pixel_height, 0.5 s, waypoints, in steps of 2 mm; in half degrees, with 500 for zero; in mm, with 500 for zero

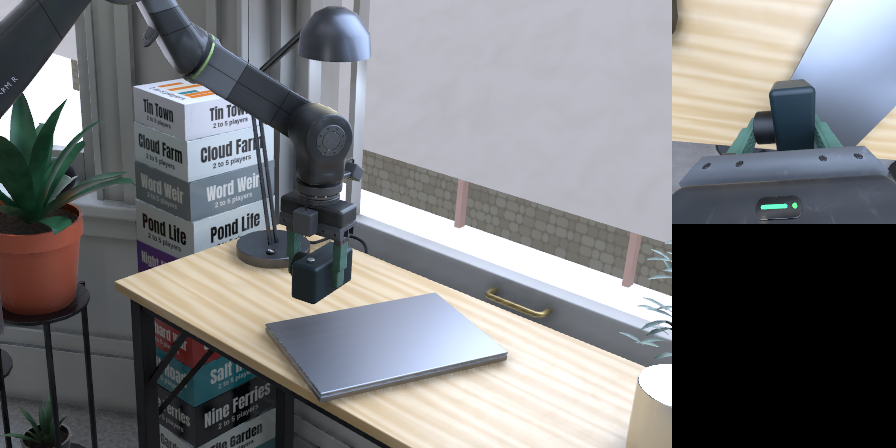R -11 601 1275, -1 100 0, 84 1 -53, 69. Camera 1439, 1 38 93, 100 -3 0

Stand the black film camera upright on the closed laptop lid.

R377301407500500499490
